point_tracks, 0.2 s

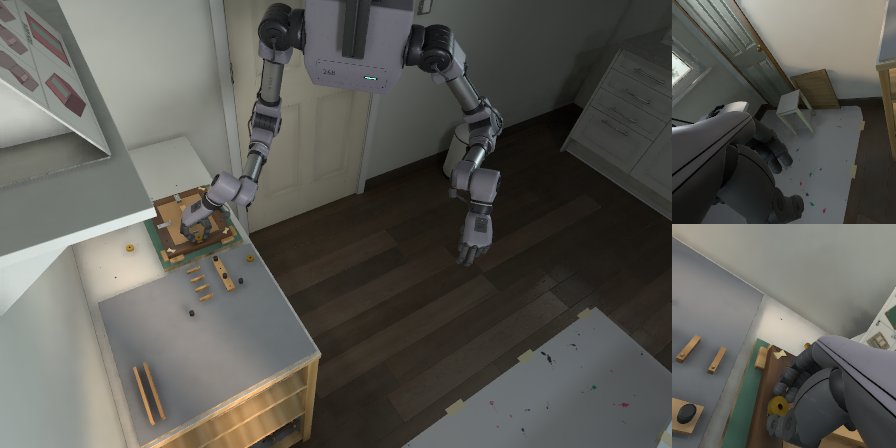R -454 42 1381, -10 68 73, -95 15 -27, 21, tips 14 28 124, 22 63 125, 5 64 125, -12 43 56, -28 40 51. L 371 88 1238, -9 68 73, 14 -72 68, 34, tips 15 -23 124, 23 -71 125, 5 -71 125, -11 -40 66, -27 -38 60. Base. Camera 1142, 8 -67 -73
0: (192.0, 210.1, 1.293)
1: (203.8, 234.6, 1.386)
2: (190.8, 236.6, 1.375)
3: (0.014, 0.028, 0.124)
4: (0.022, 0.063, 0.125)
5: (0.005, 0.064, 0.125)
6: (-0.012, 0.043, 0.056)
7: (-0.028, 0.040, 0.051)
10: (473.8, 225.7, 1.150)
11: (459.9, 246.1, 1.256)
12: (461.0, 260.0, 1.220)
13: (0.015, -0.023, 0.124)
14: (0.023, -0.071, 0.125)
15: (0.005, -0.071, 0.125)
16: (-0.011, -0.040, 0.066)
17: (-0.027, -0.038, 0.060)
base: (0.000, 0.000, 0.000)

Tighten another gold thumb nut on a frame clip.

0: (191.9, 208.9, 1.294)
1: (203.4, 231.8, 1.392)
2: (191.2, 238.4, 1.367)
3: (0.014, 0.025, 0.124)
4: (0.022, 0.067, 0.125)
5: (0.005, 0.067, 0.125)
6: (-0.012, 0.042, 0.056)
7: (-0.027, 0.040, 0.051)
10: (473.6, 225.7, 1.150)
11: (459.7, 246.1, 1.256)
12: (460.9, 260.1, 1.219)
15: (0.005, -0.071, 0.124)
17: (-0.027, -0.038, 0.059)
